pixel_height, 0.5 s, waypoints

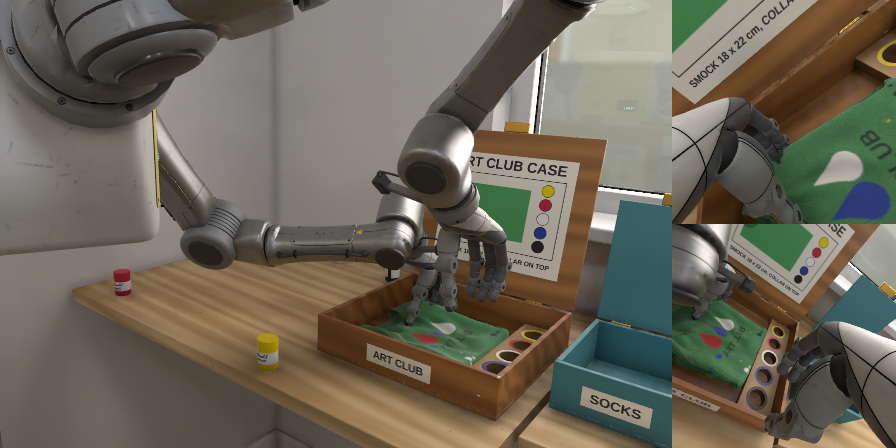R 187 294 770, 0 100 0, 73 0 69, 49, tips 13 18 134, 25 84 135, 7 83 135, -11 84 131. L 190 439 1046, -3 100 -4, -63 -5 -77, 61, tips 9 7 134, 25 -71 136, 6 -70 135, -12 -69 131. Base. Camera 471, 1 25 97, 100 -2 0

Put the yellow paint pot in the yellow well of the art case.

R462293177500500500501t500500500i500500500m500500500r500500500 L428311033500500500521t501493500i499468499m500469500r500467500 B500500500
